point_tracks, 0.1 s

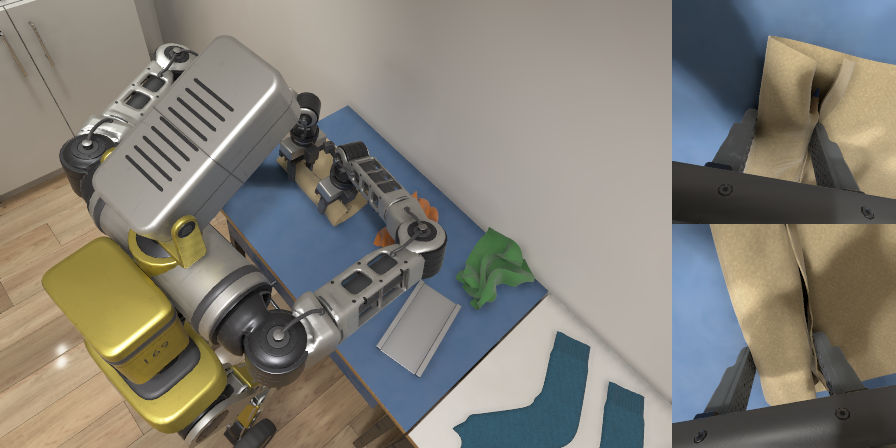R -11 -52 1173, -22 43 87, 76 -48 43, 54. L -93 -138 1217, -13 58 81, 76 -47 46, 48. Base. Camera 1789, 11 -52 -85
0: (341.7, 177.8, 1.069)
1: (319.2, 209.1, 1.157)
2: (341.6, 195.7, 1.189)
10: (302.7, 137.3, 1.120)
11: (309.5, 165.3, 1.232)
12: (289.2, 176.0, 1.201)
base: (0.000, 0.000, 0.000)

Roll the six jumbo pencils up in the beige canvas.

0: (342.2, 178.1, 1.072)
1: (318.6, 209.9, 1.159)
2: (342.5, 195.7, 1.194)
10: (302.6, 138.2, 1.123)
11: (308.8, 166.4, 1.234)
12: (289.1, 176.6, 1.204)
